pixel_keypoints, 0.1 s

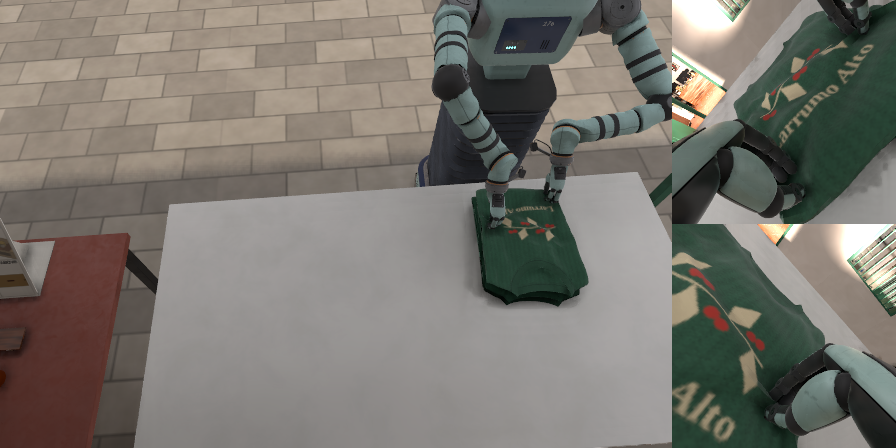R 482 -7 1396, 3 50 87, -6 87 -49, 3, tips 12 31 104, 17 46 105, 4 47 105. L 668 -91 1436, 3 50 87, 1 -87 50, 11, tips 13 -28 103, 17 -51 105, 3 -52 104. Base. Camera 1284, -4 -50 -87

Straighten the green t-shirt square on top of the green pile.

R666463496654486500656503493t501490501i500512500m500511501 L724421495707447498710463494t500506501i500495501m500496501 B500500500
